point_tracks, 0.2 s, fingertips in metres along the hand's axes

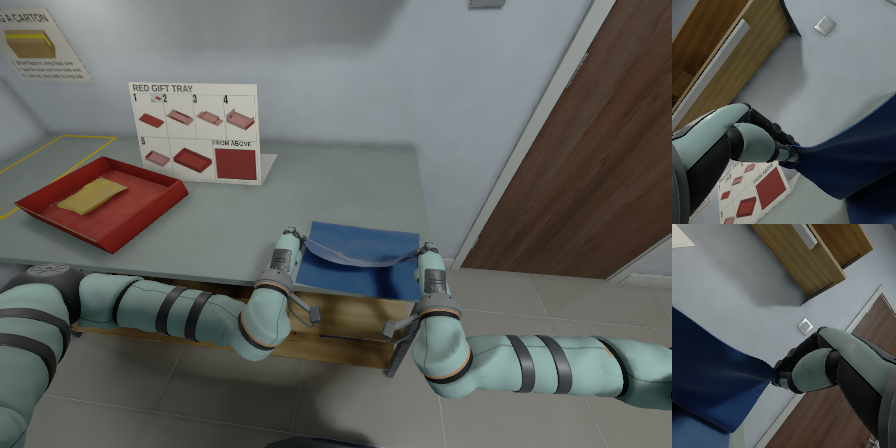R 168 61 514, 12 -19 97, 6 -98 -20, 0, tips 10 37 104, 18 39 105, 4 39 104. L -77 34 546, 12 -17 98, -5 98 17, 0, tips 13 -35 106, 20 -42 105, 3 -40 106. Base. Head 8 36. Camera 1312, -3 -68 -73
0: (434.0, 277.4, 0.398)
1: (418.2, 258.2, 0.516)
2: (419.4, 248.7, 0.512)
3 thumb: (0.010, 0.037, 0.104)
4 index: (0.018, 0.039, 0.105)
5 middle: (0.004, 0.039, 0.104)
10: (280.3, 255.6, 0.429)
11: (298.9, 243.7, 0.548)
12: (299.1, 234.6, 0.544)
13 thumb: (0.013, -0.035, 0.106)
14 index: (0.020, -0.042, 0.105)
15 middle: (0.003, -0.040, 0.106)
base: (0.000, 0.000, 0.000)
head: (0.138, 0.629)

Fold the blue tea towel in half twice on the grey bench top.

0: (436.8, 260.8, 0.394)
1: (419.8, 248.0, 0.514)
2: (421.0, 238.3, 0.510)
3 thumb: (0.015, 0.054, 0.097)
4 index: (0.016, 0.027, 0.098)
5 middle: (0.004, 0.035, 0.102)
10: (281.0, 240.5, 0.425)
11: (299.3, 234.4, 0.544)
12: (299.7, 225.1, 0.542)
13 thumb: (0.015, -0.059, 0.096)
14 index: (0.015, -0.027, 0.098)
15 middle: (0.004, -0.032, 0.102)
